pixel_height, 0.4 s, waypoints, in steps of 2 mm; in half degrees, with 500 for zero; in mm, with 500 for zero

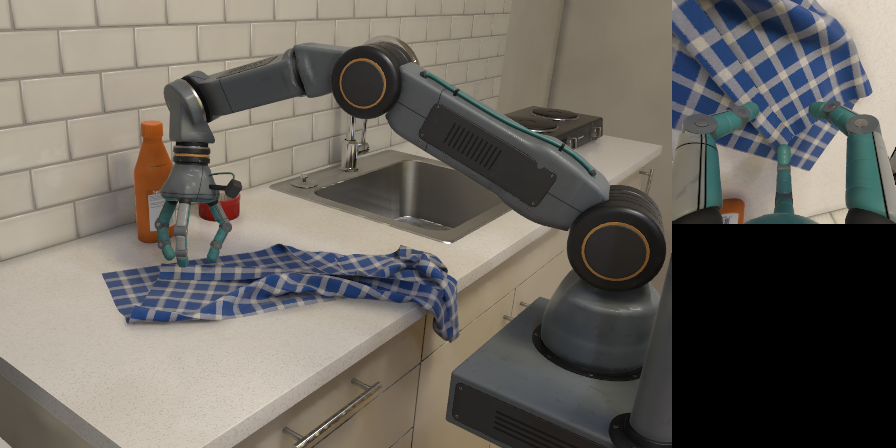R -222 451 1002, 0 96 -28, -87 -14 -47, 64, tips 0 -40 146, 35 20 147, -35 20 146. Camera 1412, 2 36 93, 100 -5 0

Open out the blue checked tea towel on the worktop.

R188270466500500500501t500500500i500500500m500500500
